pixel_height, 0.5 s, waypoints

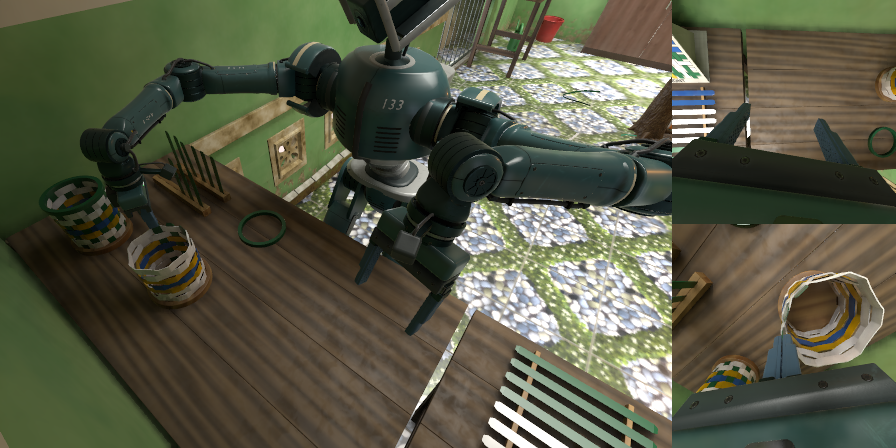R -424 559 513, 1 100 0, 46 0 -89, 0. L 80 403 227, -30 92 -25, -64 0 77, 90. Base. Camera 732, 1 74 68, 100 -2 0

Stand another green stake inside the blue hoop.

R151222169 L386300325 B500500500
